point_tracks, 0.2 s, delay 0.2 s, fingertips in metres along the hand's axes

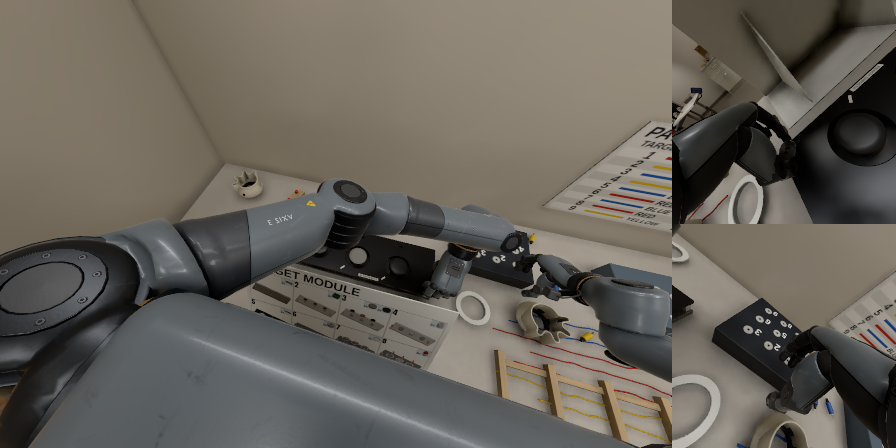R 499 148 593, -1 54 84, 27 -81 52, 52, tips 17 12 124, 27 81 124, 6 81 125, -13 40 67. L 265 176 631, 0 54 84, 40 -77 50, 15, tips 17 -24 123, 25 -68 125, 6 -44 69, -13 -41 61. Base. Head 17 57. Camera 686, 0 -54 -84
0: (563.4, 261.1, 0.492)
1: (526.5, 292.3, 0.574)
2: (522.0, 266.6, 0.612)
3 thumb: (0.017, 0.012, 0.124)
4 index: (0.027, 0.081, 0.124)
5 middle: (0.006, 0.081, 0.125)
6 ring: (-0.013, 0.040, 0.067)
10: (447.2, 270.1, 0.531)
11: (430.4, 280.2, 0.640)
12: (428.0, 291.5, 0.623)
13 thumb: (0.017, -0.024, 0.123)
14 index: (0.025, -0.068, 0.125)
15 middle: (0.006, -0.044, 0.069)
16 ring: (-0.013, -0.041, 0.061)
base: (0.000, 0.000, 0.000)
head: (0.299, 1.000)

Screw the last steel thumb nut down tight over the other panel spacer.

0: (563.3, 261.1, 0.492)
1: (526.4, 292.2, 0.575)
2: (521.9, 266.7, 0.612)
3 thumb: (0.017, 0.013, 0.124)
6 ring: (-0.013, 0.040, 0.068)
10: (447.1, 269.9, 0.531)
11: (430.6, 279.0, 0.642)
12: (427.7, 292.4, 0.621)
13 thumb: (0.017, -0.020, 0.123)
14 index: (0.026, -0.072, 0.125)
